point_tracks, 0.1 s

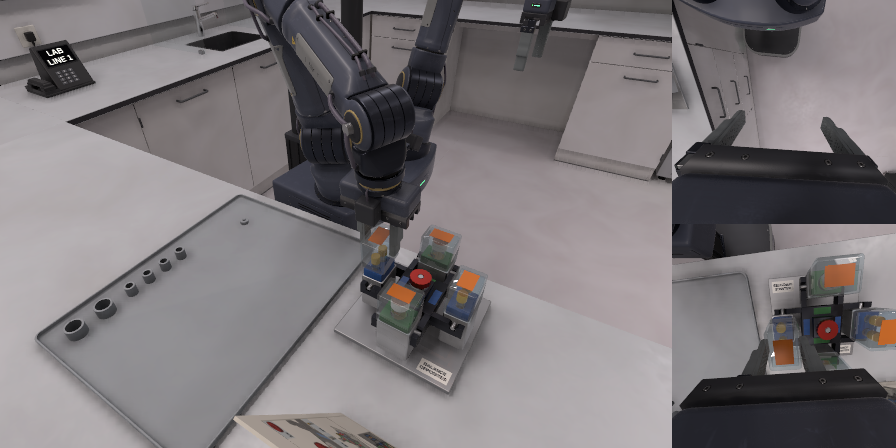R 72 29 634, 8 72 69, 83 33 -45, 43. L 417 -359 834, 2 78 62, 63 -50 60, 110. Base. Camera 1471, -2 -78 -62
0: (378.5, 182.7, 0.551)
1: (362.3, 233.9, 0.648)
2: (396.2, 247.6, 0.620)
10: (546.1, -7.7, 0.760)
11: (537.9, 49.7, 0.873)
12: (518.3, 64.0, 0.795)
base: (0.000, 0.000, 0.000)

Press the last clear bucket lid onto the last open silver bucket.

0: (378.3, 183.6, 0.552)
1: (364.6, 235.6, 0.647)
2: (393.3, 247.2, 0.623)
